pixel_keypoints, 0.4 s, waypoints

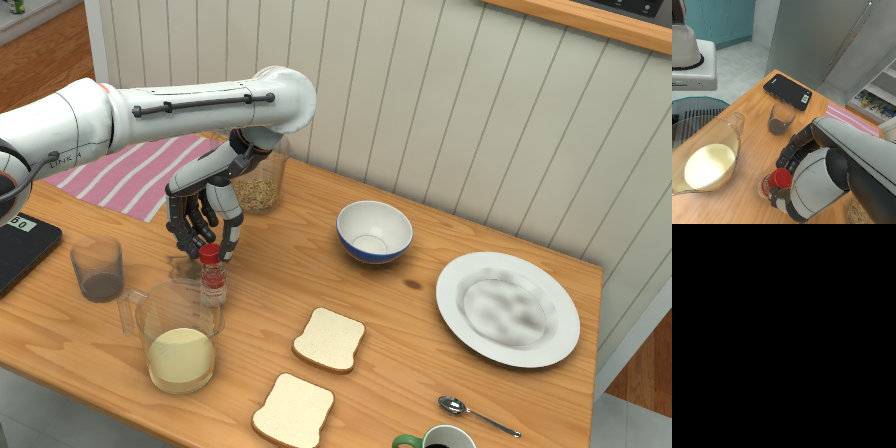R -206 40 1013, 1 87 49, -95 -15 29, 31, tips 22 40 176, 30 92 178, 6 92 178, -18 87 173, -39 90 155. Camera 873, 14 -72 -68

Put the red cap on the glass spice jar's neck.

R369447492385546500366540495t500511497i500495499m501495498r500501500l499501500
